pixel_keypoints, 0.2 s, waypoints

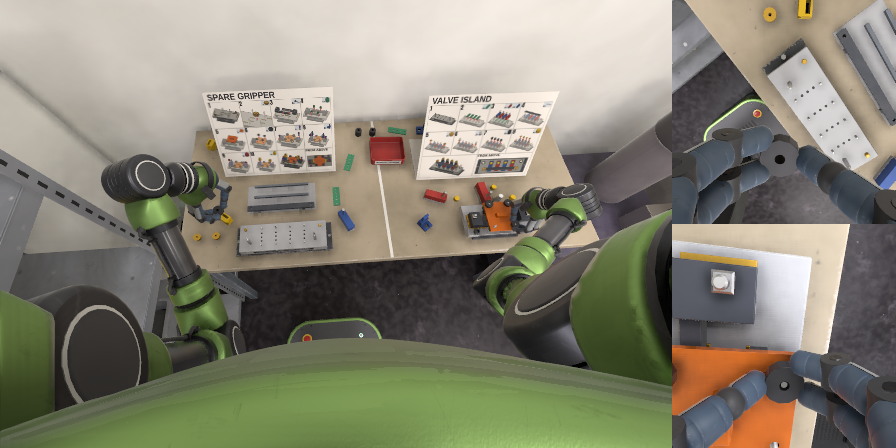R 585 -2 951, 3 49 87, 26 84 -48, 15, tips 0 -19 145, 12 12 146, -12 15 147. L -287 -37 716, 0 39 92, 60 -73 31, 14, tips 0 16 145, 12 -15 147, -12 -15 146. Base. Head -4 67. Camera 965, 0 -39 -92

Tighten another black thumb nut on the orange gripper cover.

R700467500677493496679501503t500514494i500489495m500486494 L360437500385471497379480503t500489496i500511496m500508497 B500500500
